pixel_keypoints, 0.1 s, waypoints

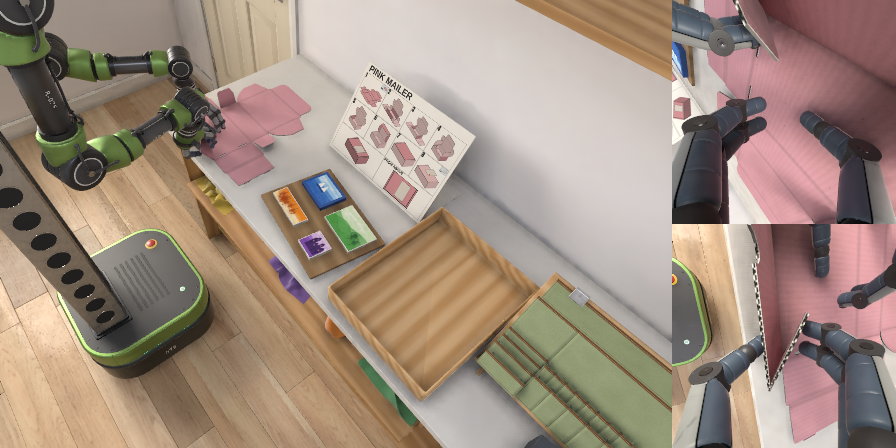R -421 -243 1475, 10 14 99, 72 -69 2, 31, tips 0 -24 146, 12 26 147, -12 22 146. L -401 -318 1541, 53 74 41, -66 6 75, 34, tips 0 25 145, 12 -26 146, -12 -25 147. Base. Camera 1089, 4 -60 -80

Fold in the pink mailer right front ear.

R350368500361393500371380500t500506500i500499500m500494500 L356315505374364512385356498t500530502i500500500m500499500 B501500500
